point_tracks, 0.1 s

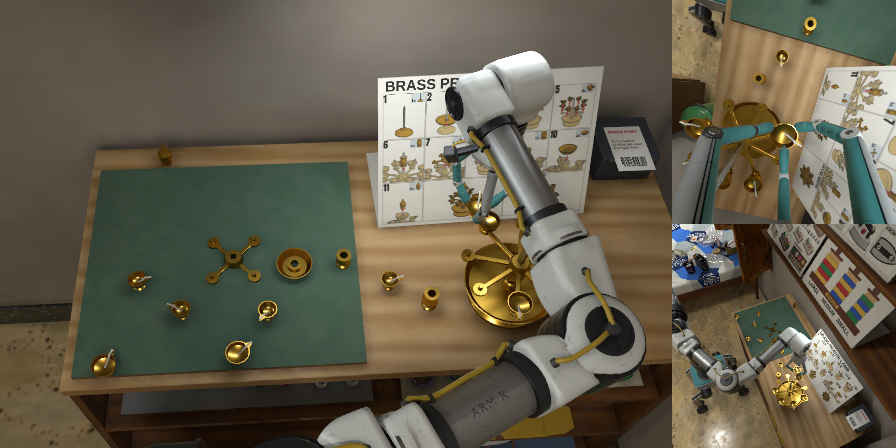R 245 -30 1222, -2 56 83, 20 -81 55, 35, tips 0 -24 199, 21 12 199, -21 12 199. Base. Camera 1183, 3 -55 -83
0: (492.0, 161.5, 1.123)
1: (476.1, 218.6, 1.207)
2: (479.0, 192.9, 1.238)
3: (0.000, -0.024, 0.199)
4: (0.021, 0.012, 0.199)
5: (-0.021, 0.012, 0.199)
base: (0.000, 0.000, 0.000)

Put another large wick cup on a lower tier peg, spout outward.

0: (534.9, 153.6, 1.125)
1: (516.8, 207.6, 1.213)
2: (518.2, 188.9, 1.236)
3: (0.000, -0.020, 0.198)
4: (0.012, 0.008, 0.197)
5: (-0.012, 0.009, 0.197)
